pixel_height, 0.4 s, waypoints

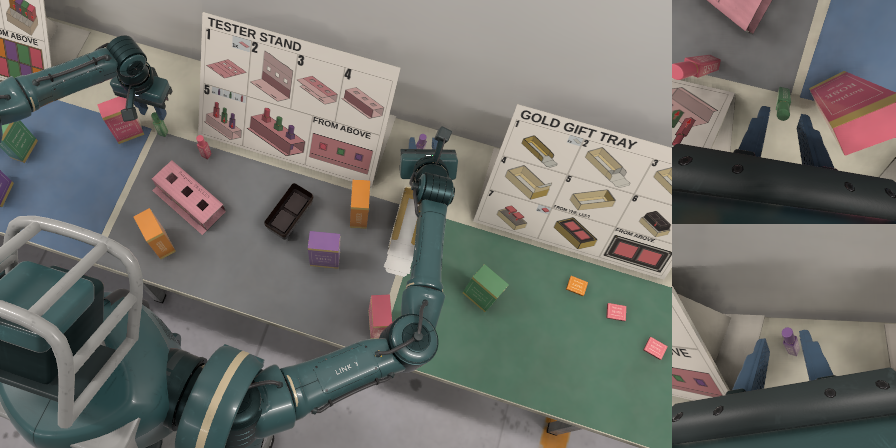R 183 1332 679, 1 61 79, 100 0 -1, 37. L -404 1345 766, 0 100 0, -95 0 30, 34. Base. Camera 1445, 0 94 35, 100 0 0

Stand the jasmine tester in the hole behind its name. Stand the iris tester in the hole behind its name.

R422138077500500499496 L157119060500500500495 B500500500
